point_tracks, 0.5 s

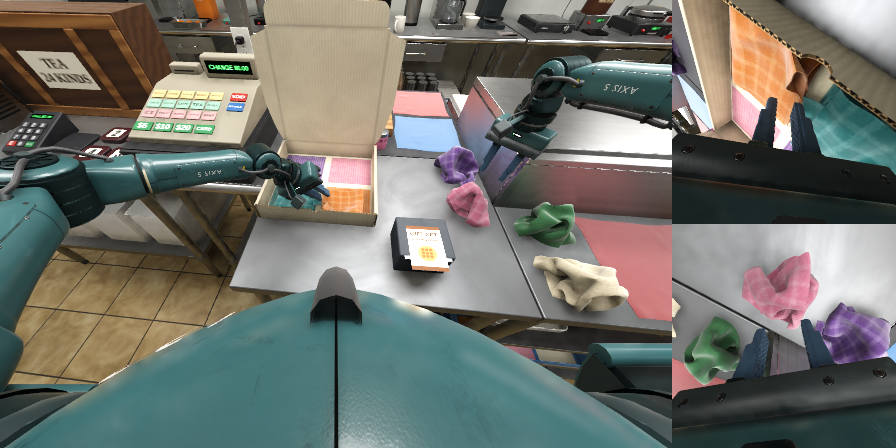R 401 -135 567, 0 61 79, -63 -61 47, 40. L -40 -85 643, 55 23 80, -82 35 46, 18. Base. Head 0 52. Camera 497, 0 -62 -79
0: (525.5, 124.1, 0.472)
1: (505.3, 175.7, 0.552)
2: (482.3, 163.9, 0.581)
10: (291.5, 176.8, 0.547)
11: (316.0, 196.1, 0.652)
12: (326.3, 190.7, 0.634)
base: (0.000, 0.000, 0.000)
head: (0.001, 0.908)

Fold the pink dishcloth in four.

10: (284.3, 167.5, 0.522)
11: (309.0, 190.1, 0.628)
12: (320.0, 184.7, 0.612)
head: (-0.002, 0.906)
